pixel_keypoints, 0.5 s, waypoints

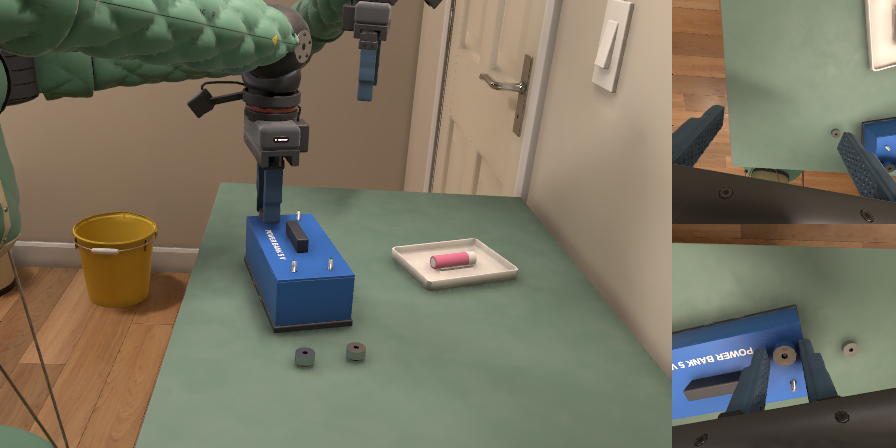R -86 -20 917, -6 92 38, -29 -38 88, 29. L 48 -210 1080, -7 92 38, -11 37 -92, 110. Camera 416, 7 -92 -38

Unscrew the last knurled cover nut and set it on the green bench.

R435337500417481505446469495 L538167501
